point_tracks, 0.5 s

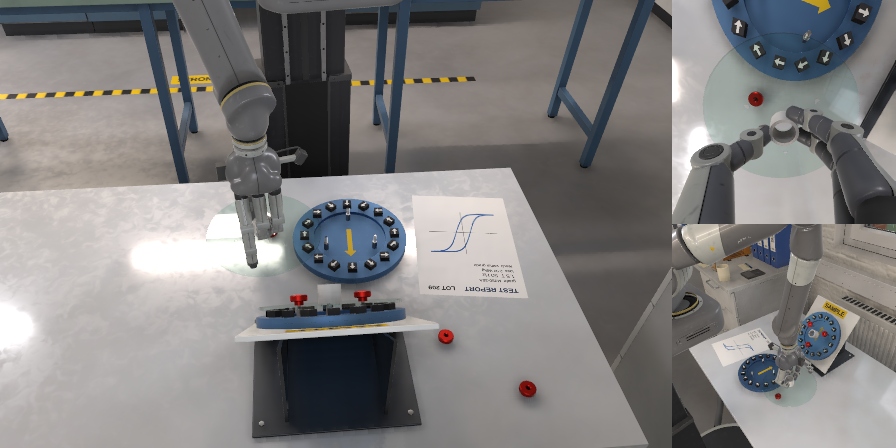R -152 -4 1121, -1 74 67, 28 64 -71, 27, tips 0 -27 175, 30 11 178, 0 24 178, -30 95 177. Base. Camera 1600, 1 -73 -69
0: (252.3, 172.2, 1.041)
1: (255.7, 213.5, 1.138)
2: (260.1, 228.9, 1.104)
3: (0.000, -0.027, 0.175)
4: (0.030, 0.011, 0.178)
5: (0.000, 0.024, 0.178)
6: (-0.030, 0.095, 0.177)
base: (0.000, 0.000, 0.000)

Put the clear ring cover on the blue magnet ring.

0: (301.1, 164.5, 1.054)
1: (299.9, 208.7, 1.145)
2: (306.0, 218.6, 1.123)
3: (0.000, -0.009, 0.169)
4: (0.030, -0.001, 0.172)
5: (0.000, 0.009, 0.173)
